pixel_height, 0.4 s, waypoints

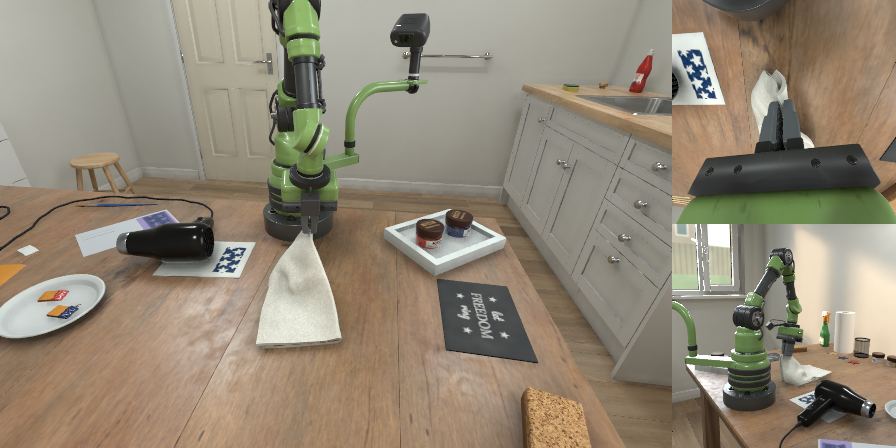R -50 308 562, -6 97 24, 100 4 9, 4. Camera 424, 0 48 88, 100 0 0

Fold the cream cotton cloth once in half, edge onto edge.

R288214137481474492499
